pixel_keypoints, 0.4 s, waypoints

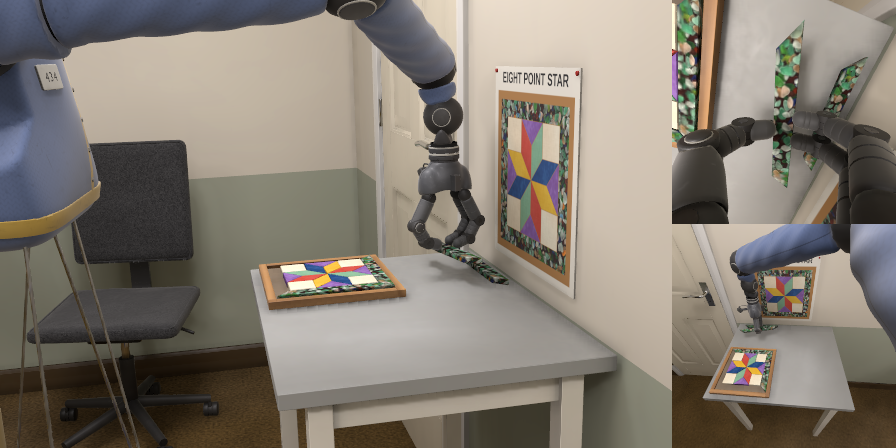R 222 46 1484, 5 97 22, 92 -13 38, 18, tips 0 -21 159, 15 19 160, -15 19 160. Base. Camera 446, -4 -97 -22

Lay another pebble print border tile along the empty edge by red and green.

R562447490562537488565533493t500505497i500497498m500497498 B500500500
